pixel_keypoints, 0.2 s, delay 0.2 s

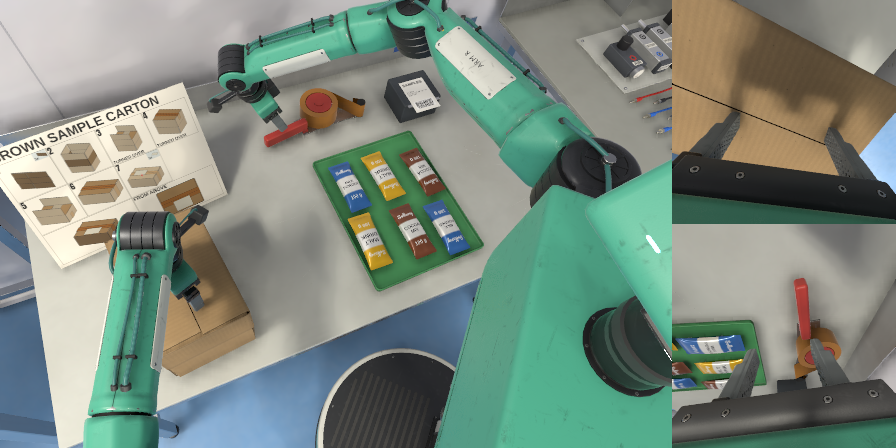R -149 -262 1125, 25 25 93, -55 -76 35, 61. L -295 114 872, -8 47 88, 71 65 -28, 100. Base. Camera 1051, 7 -46 -88

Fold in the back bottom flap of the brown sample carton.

R423310575458347565443319561 L328551504364622503326557503 B500500500
